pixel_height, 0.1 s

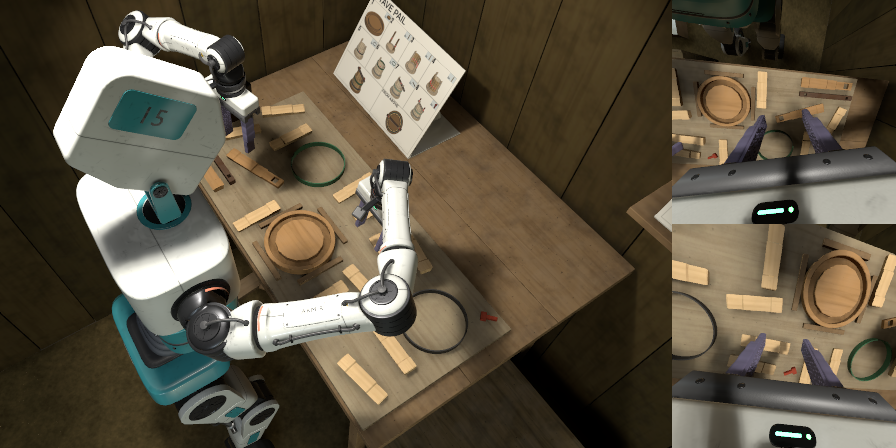R 85 1170 754, -13 99 9, -58 -15 80, 67. L -232 1048 949, -4 100 2, -73 -4 68, 67. Base. Camera 1299, 0 83 56, 100 0 0

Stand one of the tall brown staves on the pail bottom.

R360215153508496510471 L239139234503482502479 B500500500
